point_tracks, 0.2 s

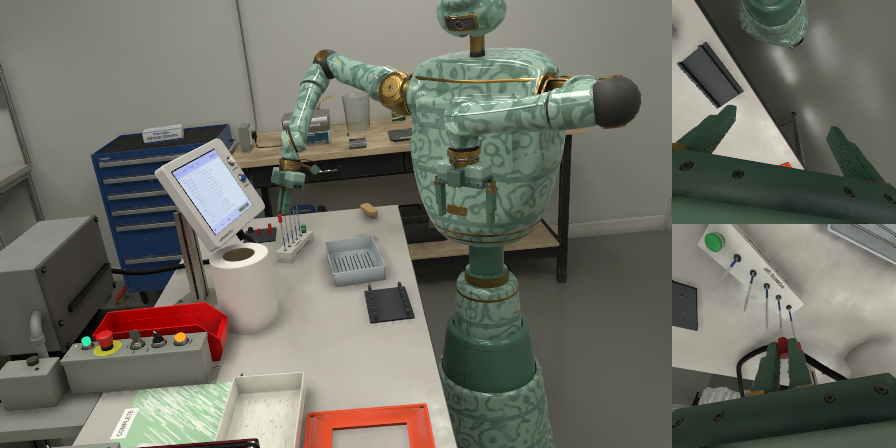R -160 -44 1808, -16 97 16, 62 23 -75, 11. L 286 -21 1315, 11 92 37, 74 18 -65, 110. Base. Camera 769, -11 -92 -37
0: (288.3, 169.6, 1.789)
1: (279.5, 207.5, 1.820)
2: (285.1, 209.7, 1.797)
10: (463.1, 161.1, 1.271)
11: (491.4, 218.4, 1.273)
12: (439.6, 208.6, 1.358)
base: (0.000, 0.000, 0.000)

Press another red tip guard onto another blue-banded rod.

0: (288.8, 171.3, 1.791)
1: (280.9, 209.5, 1.818)
2: (284.6, 211.0, 1.803)
